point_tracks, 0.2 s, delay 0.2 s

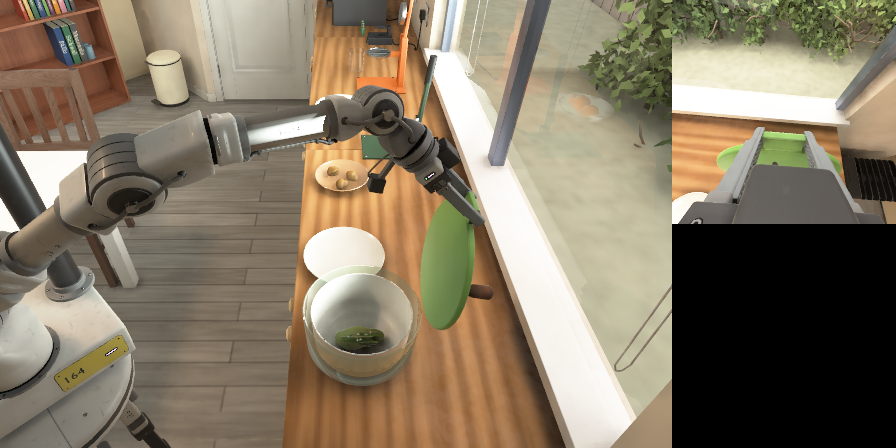R 225 -28 773, 70 54 48, 0 66 -75, 50. Camera 1786, 0 -75 -66
0: (427.8, 162.1, 0.716)
1: (467.0, 192.7, 0.799)
2: (476.3, 219.7, 0.747)

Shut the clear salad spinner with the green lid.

0: (420.8, 161.2, 0.714)
1: (461.0, 192.5, 0.796)
2: (469.4, 218.0, 0.747)
